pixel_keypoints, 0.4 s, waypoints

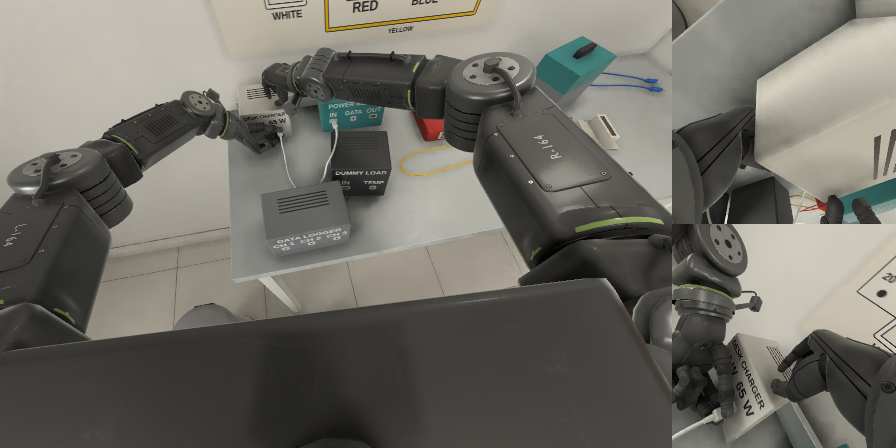R -154 -307 646, -31 17 93, -71 -69 -11, 4, tips 12 28 103, 13 53 106, 6 37 63, -8 34 56, -18 33 50. L -151 -244 695, 92 -30 25, 4 -56 -83, 1, tips 10 -33 104, 21 -46 105, 8 -48 106, -9 -36 47, -18 -35 43. Base. Head -7 64. Camera 559, 0 -44 -90

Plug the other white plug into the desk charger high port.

R443266520446329519430307515t501474502i500500500m500500500r500500500l500500499 L396374503442355508442362499t510466479i496516492m495518490r500500500l500500500 B500500500
